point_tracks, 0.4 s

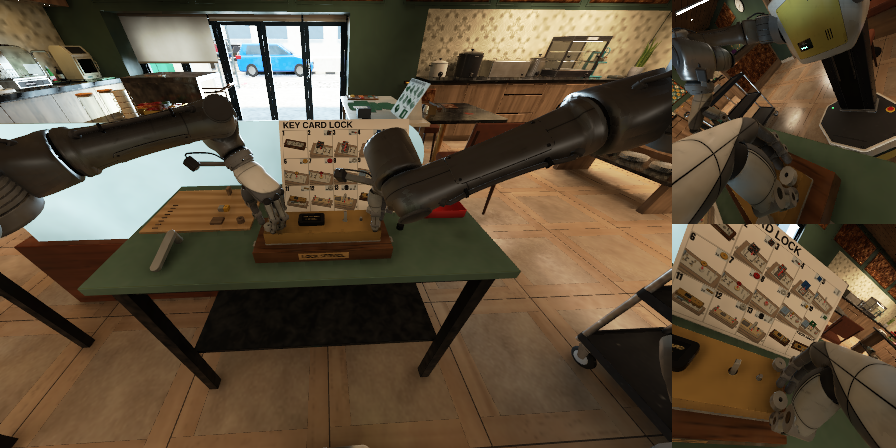R 103 -9 571, -2 79 62, 30 -58 75, 33, tips 15 26 134, 25 76 136, 7 75 135, -11 44 71. L -171 -1 561, 0 78 63, -85 -32 41, 33, tips 15 -26 134, 25 -75 135, 7 -75 136, -11 -43 71. Base. Camera 444, 0 -79 -62
0: (382.1, 176.2, 0.498)
1: (373.5, 225.5, 0.551)
2: (376.9, 213.6, 0.592)
3: (0.015, 0.026, 0.134)
4: (0.025, 0.076, 0.136)
5: (0.007, 0.075, 0.135)
6: (-0.011, 0.044, 0.071)
10: (256.2, 179.4, 0.486)
11: (259.3, 219.3, 0.572)
12: (274.7, 226.1, 0.550)
13: (0.015, -0.026, 0.134)
14: (0.025, -0.075, 0.135)
15: (0.007, -0.075, 0.136)
16: (-0.011, -0.043, 0.071)
base: (0.000, 0.000, 0.000)

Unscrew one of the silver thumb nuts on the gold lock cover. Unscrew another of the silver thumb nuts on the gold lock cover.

0: (381.2, 177.2, 0.499)
1: (370.1, 225.3, 0.556)
2: (380.0, 215.1, 0.590)
3: (0.014, 0.025, 0.134)
10: (257.4, 180.7, 0.489)
11: (262.8, 219.0, 0.579)
12: (272.5, 229.0, 0.547)
13: (0.014, -0.026, 0.134)
